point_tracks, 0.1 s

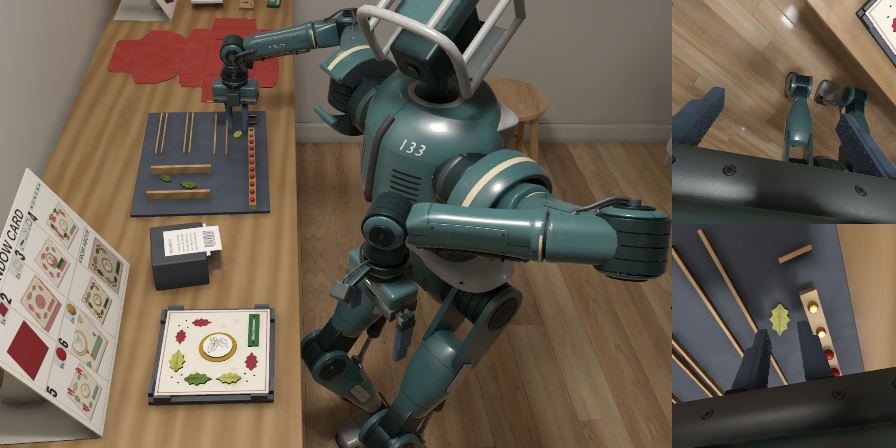R -256 -261 1884, -3 77 64, 100 6 -2, 27. L 61 154 1094, -4 76 65, -53 -57 63, 110. Base. Camera 1084, 4 -76 -65
0: (234.2, 81.8, 1.808)
1: (227.9, 122.4, 1.885)
2: (245.9, 123.4, 1.884)
10: (382.0, 267.5, 1.016)
11: (351.9, 297.4, 1.134)
12: (400.8, 353.6, 1.053)
base: (0.000, 0.000, 0.000)

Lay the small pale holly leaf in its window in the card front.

0: (233.9, 82.6, 1.811)
1: (227.6, 123.0, 1.888)
2: (245.6, 124.0, 1.887)
10: (382.0, 267.6, 1.016)
11: (351.9, 297.5, 1.135)
12: (400.9, 353.6, 1.053)
